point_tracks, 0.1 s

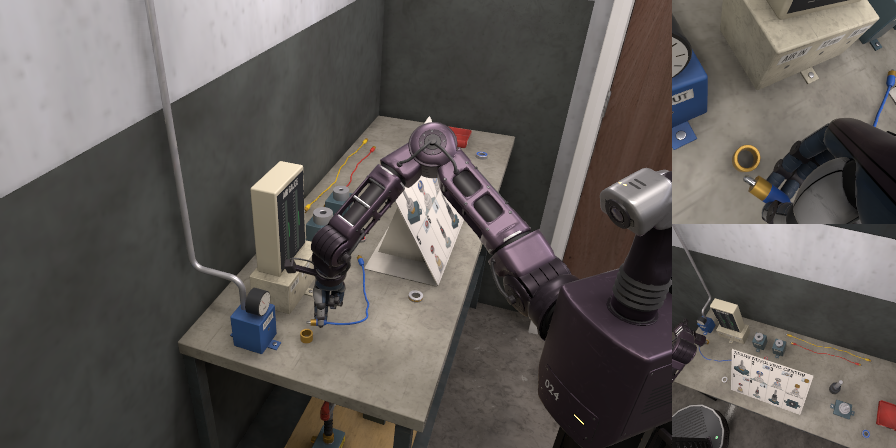R -32 201 1171, -7 99 14, 0 -14 99, 8, tips 12 29 104, 19 50 105, 5 50 104, -8 36 47, -18 35 43. Base. Camera 878, 1 -84 -54
0: (323.6, 263.0, 1.154)
1: (319.2, 321.3, 1.157)
2: (319.6, 317.2, 1.185)
3: (0.012, 0.029, 0.104)
4: (0.019, 0.050, 0.105)
5: (0.005, 0.050, 0.104)
6: (-0.008, 0.036, 0.047)
7: (-0.018, 0.035, 0.043)
base: (0.000, 0.000, 0.000)

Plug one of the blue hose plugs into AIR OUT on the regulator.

0: (315.8, 270.7, 1.147)
1: (307.6, 327.3, 1.160)
2: (309.5, 323.9, 1.180)
3: (0.015, 0.052, 0.094)
4: (0.018, 0.038, 0.100)
5: (0.004, 0.040, 0.099)
